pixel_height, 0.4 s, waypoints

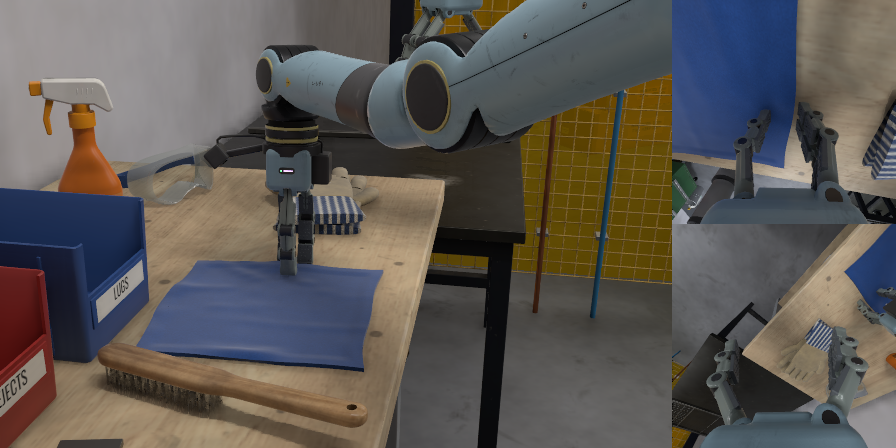R 147 192 1035, 0 100 0, -83 0 -55, 104. L -55 387 899, -1 99 -11, 12 11 99, 36. Camera 398, 0 35 94, 100 0 0

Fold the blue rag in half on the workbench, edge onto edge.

R446084206 L292263009500500500464
